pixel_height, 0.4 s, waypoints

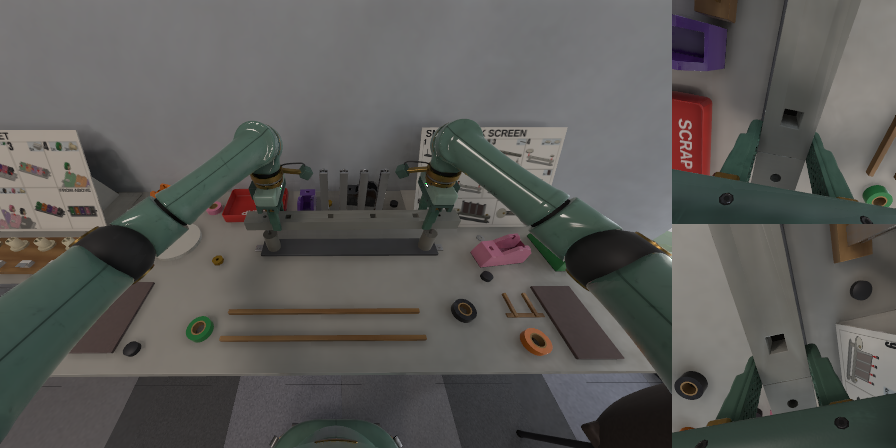R 231 419 411, 0 100 0, 0 0 100, 42. L -151 422 410, -1 100 -1, 0 -1 -100, 42. Base. Head 0 47. Camera 548, 0 73 68, 100 0 0

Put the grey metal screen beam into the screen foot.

R424217128501499500490 L278218127500500499460 B500500500
